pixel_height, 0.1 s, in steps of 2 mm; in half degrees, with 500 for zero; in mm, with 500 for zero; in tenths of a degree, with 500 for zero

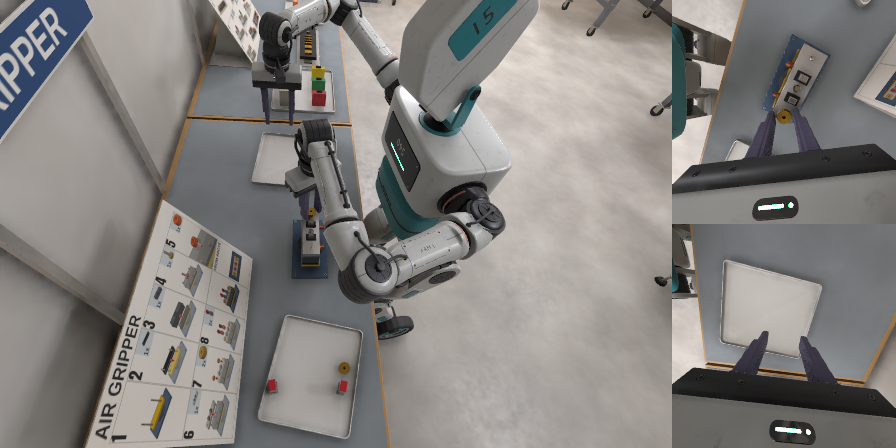R -105 647 805, 0 100 0, -100 0 -5, 58. L 6 702 512, 0 100 0, -80 0 -59, 32. Base. Camera 1676, 9 83 56, 99 -10 0

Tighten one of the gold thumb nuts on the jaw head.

R279118515500500500500 L310209487500500500508 B500500500
